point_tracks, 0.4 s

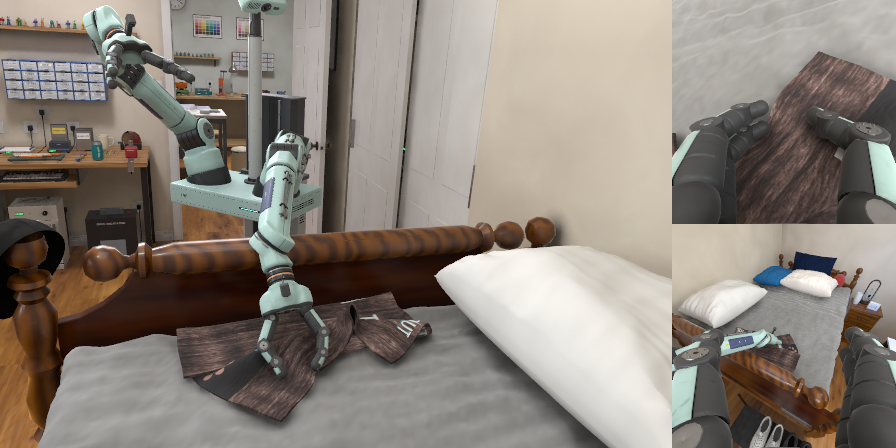R -432 -345 1176, 61 61 -50, -73 19 -66, 152, tips 0 -92 177, 15 91 178, -15 91 178. L -73 289 1042, 26 89 -38, -96 18 -23, 49, tips 0 41 177, 15 -29 178, -15 -32 179. Camera 1526, 5 -95 -32
0: (128.8, 52.2, 1.236)
1: (184.1, 75.3, 1.233)
2: (112.4, 75.0, 1.119)
3: (0.000, -0.092, 0.177)
4: (0.015, 0.091, 0.178)
5: (-0.015, 0.091, 0.178)
10: (286.7, 307.6, 1.087)
11: (283.3, 367.1, 1.034)
12: (315.8, 358.9, 1.050)
13: (0.000, 0.041, 0.177)
14: (0.015, -0.029, 0.178)
15: (-0.015, -0.032, 0.179)

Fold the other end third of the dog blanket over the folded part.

0: (129.0, 52.4, 1.235)
1: (184.2, 75.5, 1.232)
2: (112.5, 75.2, 1.118)
4: (0.015, 0.090, 0.178)
10: (287.1, 309.9, 1.089)
11: (288.7, 368.3, 1.040)
12: (312.1, 362.2, 1.051)
13: (0.000, 0.039, 0.177)
14: (0.015, -0.021, 0.178)
15: (-0.015, -0.023, 0.178)
